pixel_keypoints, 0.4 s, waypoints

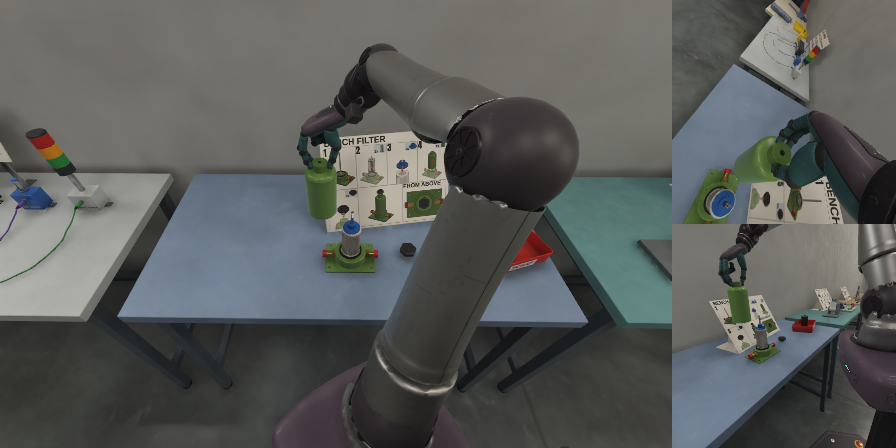R -37 -142 678, -1 68 73, -98 -16 14, 26, tips 15 25 124, 25 67 126, 6 66 125, -10 43 56, -22 41 51. Base. Camera 742, 0 -68 -73

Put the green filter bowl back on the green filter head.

R518313435523396444509392443t504536486i497481494m500483493r500500500l500500500 B500500500
